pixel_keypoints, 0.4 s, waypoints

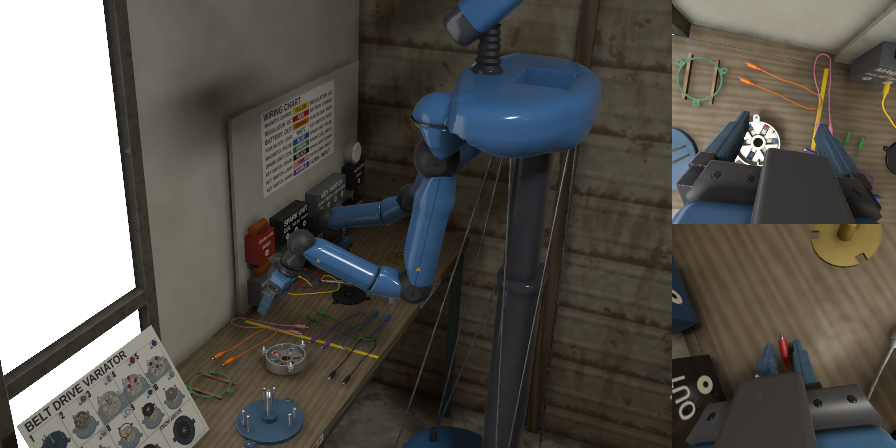R 35 125 2733, 32 63 71, 76 27 -59, 26. L -178 218 2161, -39 75 54, 44 -37 82, 94. Base. Camera 1256, 1 -91 -41

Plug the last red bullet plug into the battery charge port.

R498521500 L451569500 B500500500
